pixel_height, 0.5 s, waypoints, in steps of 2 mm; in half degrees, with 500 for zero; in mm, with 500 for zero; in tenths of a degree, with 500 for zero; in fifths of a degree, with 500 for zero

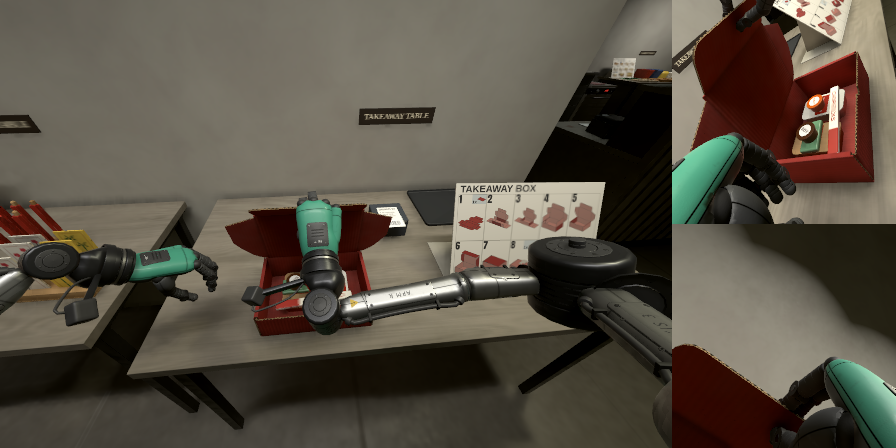R -54 288 399, -10 39 92, -4 -92 39, 0, tips 15 43 123, 22 55 125, 6 54 126, -10 43 56, -22 42 51. L -279 422 297, 13 99 11, -76 17 -62, 21, tips 15 -29 124, 21 -65 125, 4 -65 125, -13 -65 121, -27 -67 109. Base. Head -5 35. Camera 1365, 0 63 78, 100 -1 0

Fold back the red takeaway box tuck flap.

R309217530523500502500t506530484i498479490m498475484r500500500l501500500 L200289472500500500500t500500500i500500500m500500500r500500500l500500500
